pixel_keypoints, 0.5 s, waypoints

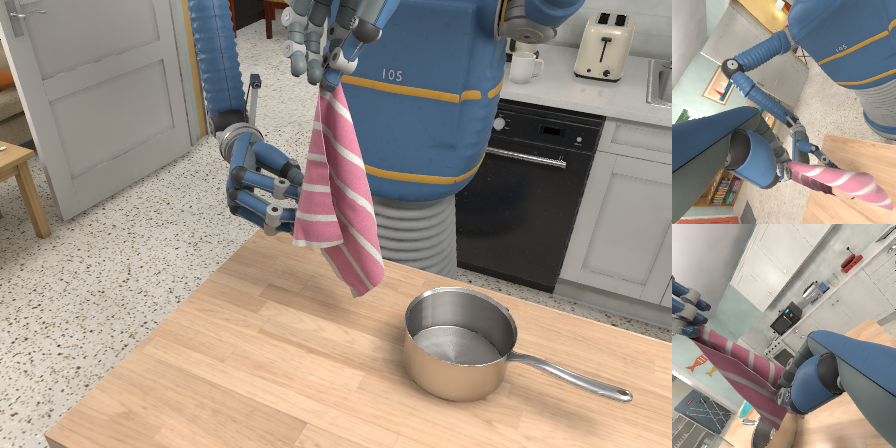R -39 -41 969, 87 41 -28, -47 50 -73, 0, tips 26 66 198, 37 85 201, 6 81 199, -22 81 194. L -8 -218 810, -33 86 38, 49 50 -71, 0, tips 26 -67 198, 36 -87 202, 8 -81 199, -22 -81 194. Camera 737, 1 -82 -57

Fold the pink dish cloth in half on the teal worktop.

R419423500t504532487i499477491m501493496r500501500 L523147500t505468487i500525491m501507497r500500500
